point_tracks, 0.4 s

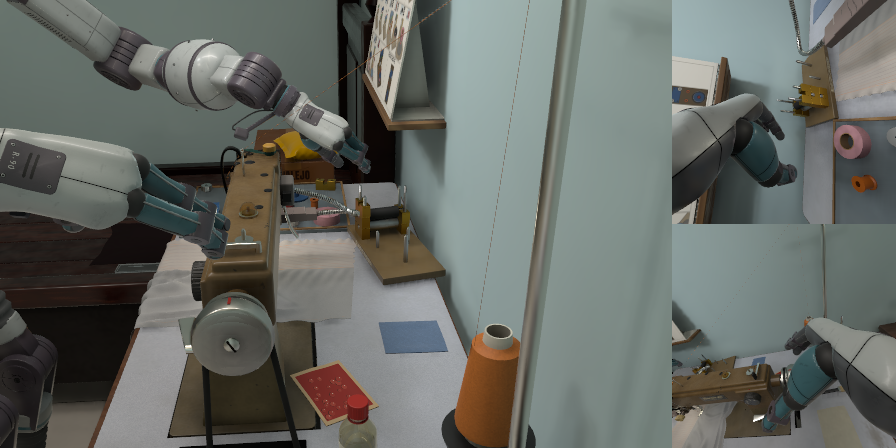R -181 0 590, 16 35 92, 98 7 -19, 119, tips 21 -14 152, 30 130 154, 6 130 155. L 29 -124 1296, 49 49 72, -74 -21 64, 33, tips 21 -21 153, 22 -95 155, 9 -54 93. Base. Camera 547, -2 -91 -41
0: (70.0, 166.8, 0.479)
1: (72.4, 218.1, 0.603)
2: (210.4, 228.4, 0.577)
3: (0.021, -0.014, 0.152)
4: (0.030, 0.130, 0.154)
5: (0.006, 0.130, 0.155)
10: (319.2, 127.2, 1.209)
11: (339.3, 160.4, 1.313)
12: (358.9, 164.2, 1.279)
13: (0.021, -0.021, 0.153)
14: (0.022, -0.095, 0.155)
15: (0.009, -0.054, 0.093)
base: (0.000, 0.000, 0.000)

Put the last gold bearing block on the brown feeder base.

0: (70.7, 167.4, 0.479)
1: (72.7, 218.6, 0.603)
2: (210.8, 229.1, 0.576)
3: (0.021, -0.013, 0.152)
10: (311.2, 142.0, 1.297)
11: (318.6, 163.5, 1.415)
12: (341.2, 164.4, 1.396)
14: (0.021, -0.095, 0.155)
15: (0.009, -0.054, 0.092)
